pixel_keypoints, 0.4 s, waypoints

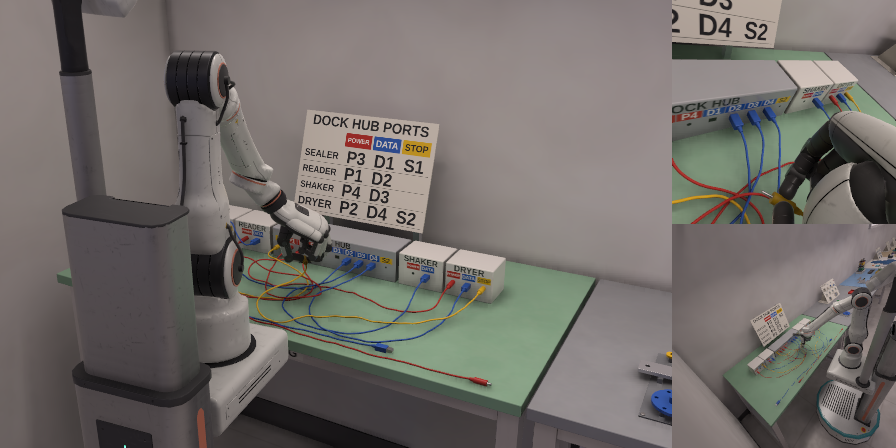R -78 100 1869, -5 87 49, 99 0 11, 0, tips 24 54 154, 26 79 157, 9 64 89, -14 61 79, -31 59 72. Base. Camera 831, -1 -94 -35

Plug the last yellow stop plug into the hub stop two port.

R517513494515572499523573495t503523487i505478485m500500501r500500499l501500501
